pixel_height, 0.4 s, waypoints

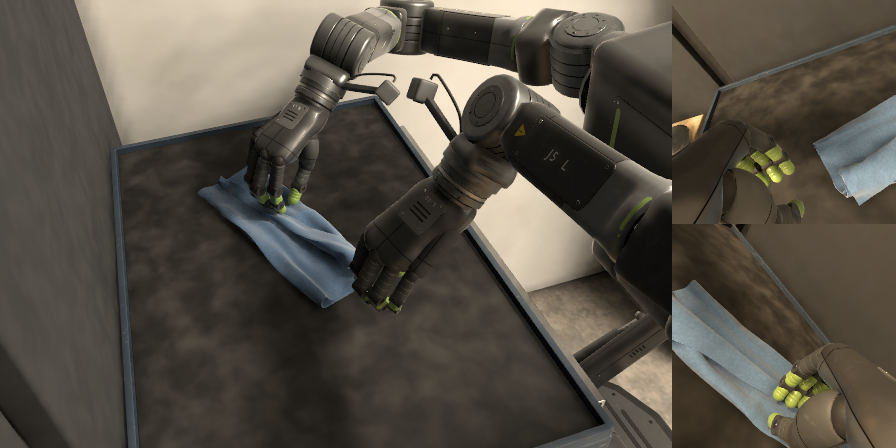R -91 549 668, -12 99 -12, -69 -17 -70, 13, tips 15 37 124, 21 65 126, 4 65 124, -12 68 122, -27 59 109. L 34 509 478, -12 98 17, 81 0 59, 26, tips 15 -26 124, 21 -67 125, 4 -68 125, -13 -68 121, -28 -70 109. Camera 567, -3 67 74, 100 4 0

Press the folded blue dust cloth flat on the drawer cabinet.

R287200015500500500519t500498501i500519500m500519501r499519499l500500500 L385274058t500500500i500501500m500499500r500500500l500500500
